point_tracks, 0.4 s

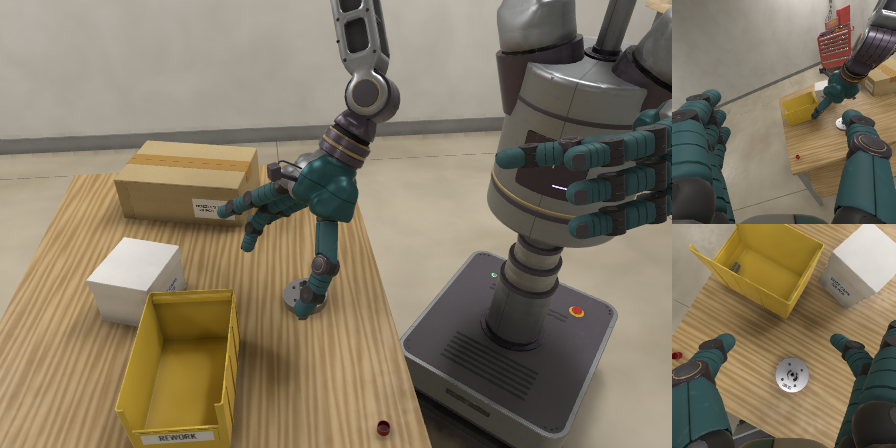R -110 81 928, -49 83 25, -57 -52 63, 170, tips 0 -102 232, 37 164 207, 0 96 235, -37 160 211. L 263 -65 638, -98 17 4, -1 -27 96, 202, tips 0 120 232, 37 -117 234, 0 -117 234, -37 -117 234. Camera 767, 2 -80 -60
0: (306.2, 212.3, 0.898)
1: (302.2, 300.2, 0.867)
2: (250.4, 239.5, 0.988)
3: (0.000, -0.102, 0.232)
4: (0.037, 0.164, 0.207)
5: (0.000, 0.096, 0.235)
6: (-0.037, 0.160, 0.211)
10: (642.7, 153.8, 0.633)
11: (515.1, 157.6, 0.745)
12: (588.6, 189.2, 0.532)
13: (0.000, 0.120, 0.232)
14: (0.037, -0.117, 0.234)
15: (0.000, -0.117, 0.234)
16: (-0.037, -0.117, 0.234)

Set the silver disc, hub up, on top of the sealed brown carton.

0: (330.7, 221.4, 0.973)
1: (319.5, 297.2, 0.957)
2: (276.7, 245.1, 1.051)
3: (0.000, -0.090, 0.232)
5: (0.000, 0.076, 0.235)
6: (-0.037, 0.164, 0.206)
10: (642.4, 153.7, 0.633)
11: (514.8, 157.6, 0.745)
12: (588.4, 189.0, 0.532)
